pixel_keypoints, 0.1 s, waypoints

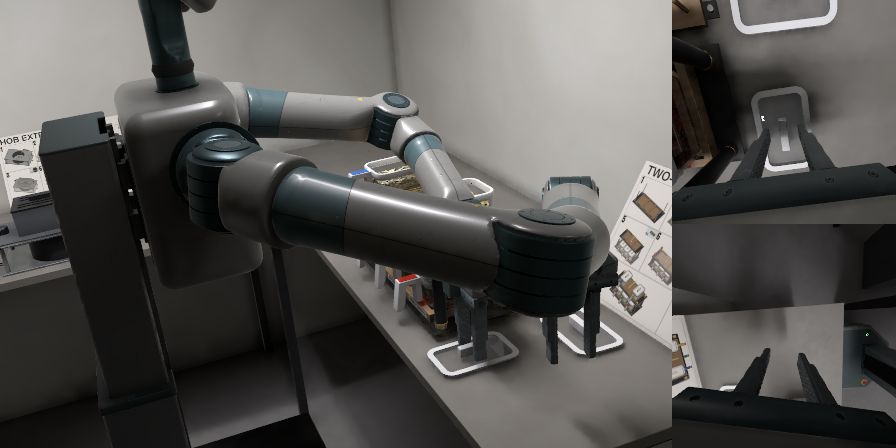R 373 202 1186, 13 91 39, -99 15 -4, 50. L 259 231 1417, 12 91 39, 32 34 -89, 51. Base. Camera 820, -12 -91 -39

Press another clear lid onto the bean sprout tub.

R732589500753682500711693500 L631597500638686513630674488 B500500500
